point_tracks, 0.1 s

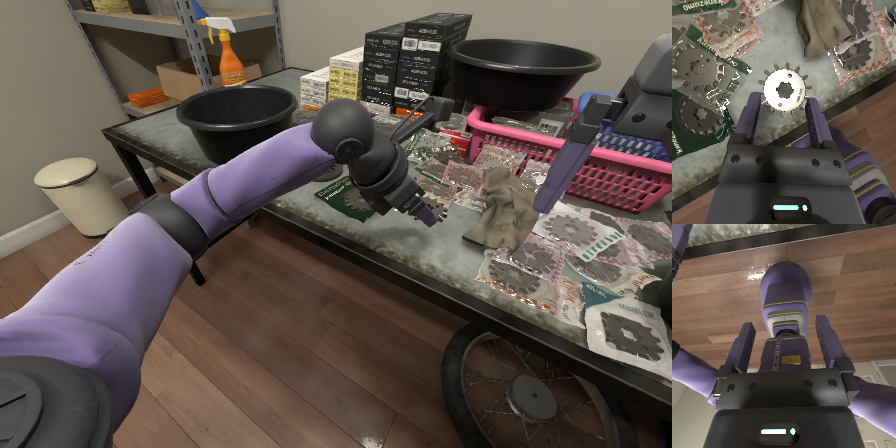R 184 -7 177, 0 73 68, 83 37 -41, 68. L 119 -27 399, 63 37 68, 37 63 -68, 50. Camera 329, 0 -73 -68
0: (858.9, -47.2, 0.096)
1: (541.1, 190.9, 0.195)
2: (713.3, 239.8, 0.159)
10: (372.4, 161.6, 0.317)
11: (430.4, 219.7, 0.375)
12: (403.2, 191.6, 0.423)

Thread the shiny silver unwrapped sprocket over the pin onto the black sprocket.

0: (861.4, -47.6, 0.095)
1: (541.6, 191.0, 0.195)
2: (714.0, 240.0, 0.159)
10: (360.0, 147.4, 0.324)
11: (414.0, 198.9, 0.395)
12: (387.9, 178.8, 0.433)
